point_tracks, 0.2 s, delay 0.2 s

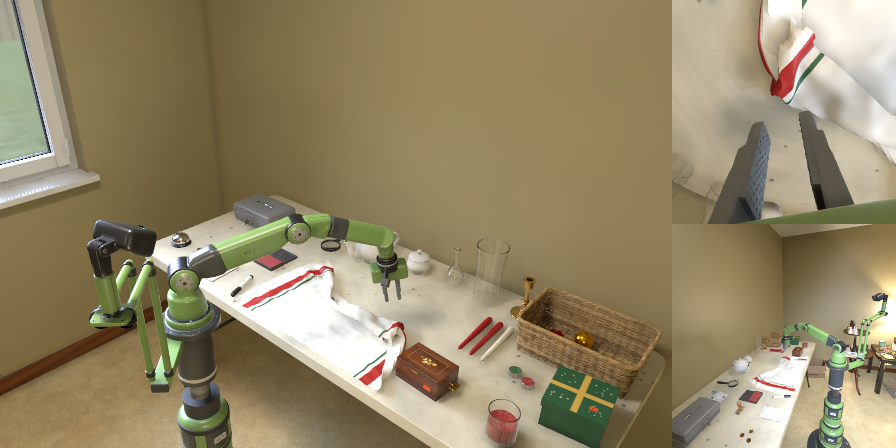R 181 239 1774, 17 85 51, -98 18 2, 29. Camera 1153, 0 -89 -45
0: (387.5, 267.7, 1.713)
1: (399.5, 296.8, 1.773)
2: (384.5, 299.5, 1.774)

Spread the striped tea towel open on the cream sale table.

0: (388.6, 287.9, 1.688)
1: (398.5, 316.5, 1.752)
2: (384.6, 321.6, 1.740)
